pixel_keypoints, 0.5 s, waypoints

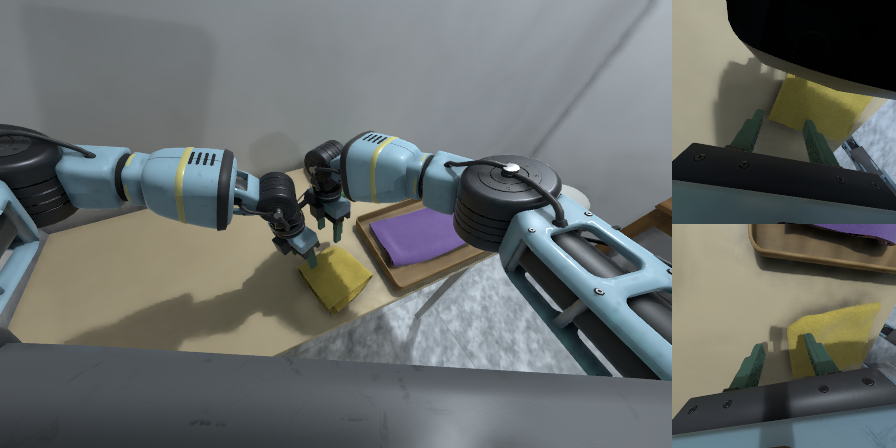R -19 19 611, 0 72 69, 67 51 -54, 55. L -81 82 566, 13 63 77, 74 46 -49, 55. Base. Head 3 52. Camera 562, 0 -62 -78

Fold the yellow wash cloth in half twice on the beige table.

R491456500 L469529454490575479466563451 B500500500
